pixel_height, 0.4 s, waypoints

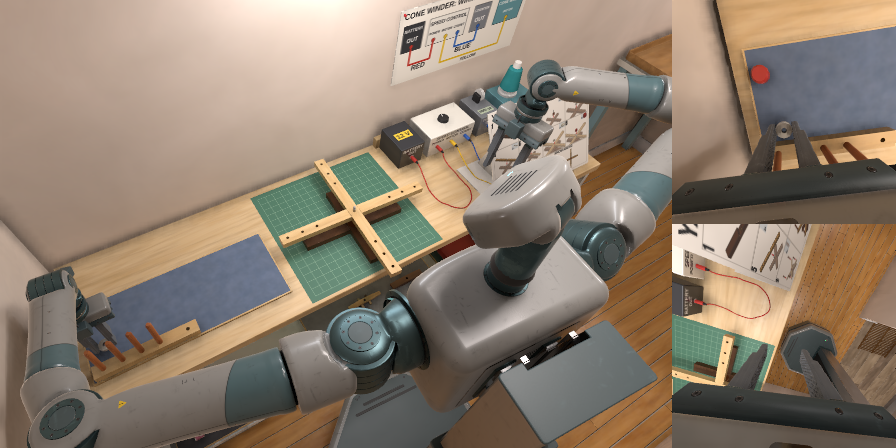R 448 852 832, -11 99 -9, 64 0 -77, 60. L -530 1057 429, 0 100 0, 87 0 50, 29. Base. Camera 1101, 2 80 60, 100 -3 0

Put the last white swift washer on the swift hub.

R498168250500500500500 L127318090500500500496 B500500500
